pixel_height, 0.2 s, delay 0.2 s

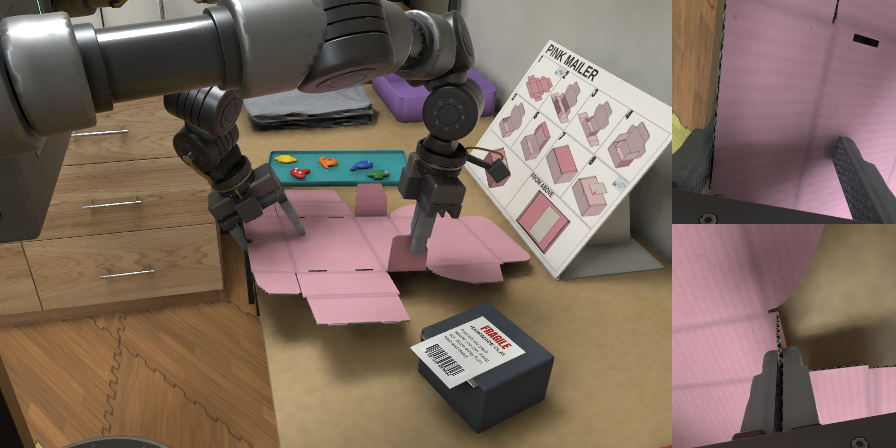R 119 492 752, -16 99 -4, 20 0 -98, 2. L -98 546 841, 43 90 9, 88 -44 18, 76. Base. Camera 585, 0 52 85, 100 0 0

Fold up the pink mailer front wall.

R416242094500500501502 L275239039500500500496 B500500500
